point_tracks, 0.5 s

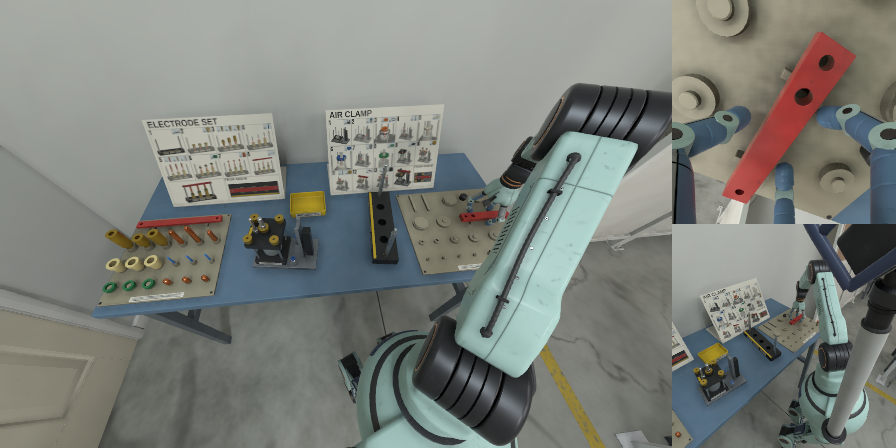R 524 -39 797, 0 58 82, -10 -81 58, 63, tips 0 -40 146, 34 20 147, -34 20 147. Base. Head -24 54. Camera 1520, 0 -58 -81
0: (502.8, 188.4, 0.699)
1: (488.0, 221.6, 0.773)
2: (476.8, 203.3, 0.821)
3: (0.000, -0.040, 0.146)
4: (0.034, 0.020, 0.147)
5: (-0.034, 0.020, 0.147)
base: (0.000, 0.000, 0.000)
head: (-0.419, 0.948)

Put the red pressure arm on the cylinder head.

0: (502.5, 188.7, 0.700)
1: (487.0, 220.6, 0.777)
2: (477.2, 204.7, 0.819)
3: (0.000, -0.035, 0.146)
4: (0.030, 0.018, 0.147)
5: (-0.029, 0.017, 0.147)
